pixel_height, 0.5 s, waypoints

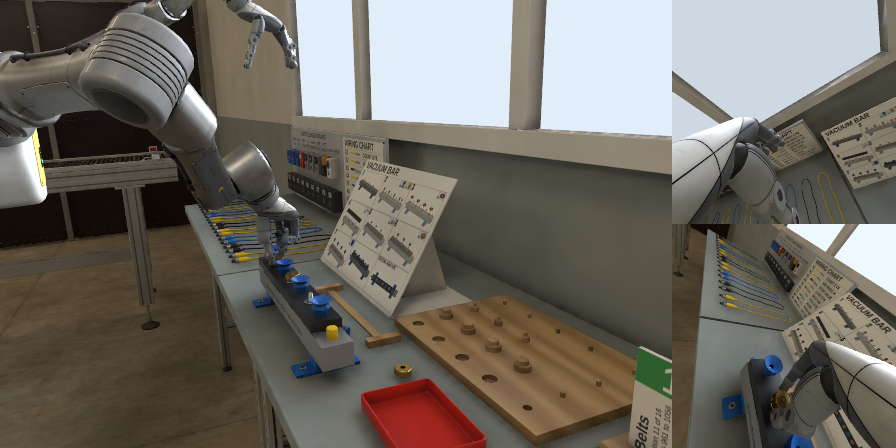R -138 321 1021, 1 100 0, 39 0 92, 13, tips 15 29 134, 17 68 136, 7 47 76, -11 43 68. L -159 -91 1338, 0 100 0, -84 0 -54, 104, tips 9 10 133, 25 -112 135, 6 -113 135, -11 -113 131. Camera 415, -1 24 97, 100 5 0

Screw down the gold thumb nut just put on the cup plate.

R277256093500582500487t501511497i502489497m500500494r500501494 L270062506
